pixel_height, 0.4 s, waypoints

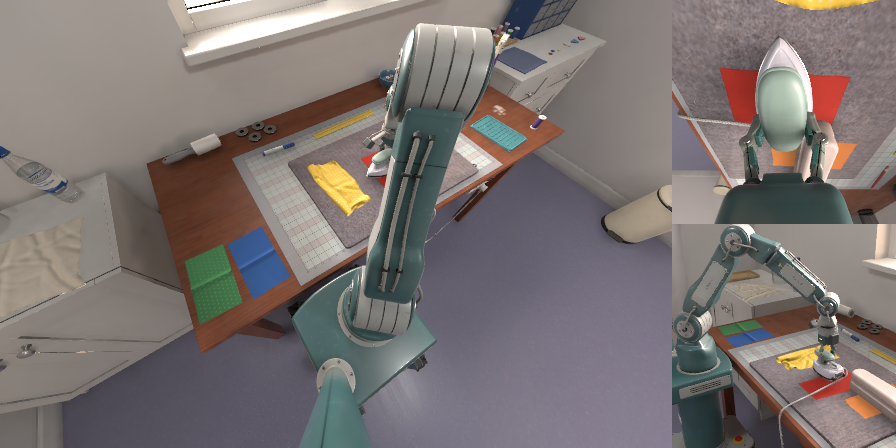R 172 561 574, 0 100 0, -58 0 82, 39. Base. Camera 665, 0 88 48, 100 0 0

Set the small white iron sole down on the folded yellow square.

R343150124500485499490 B500500500
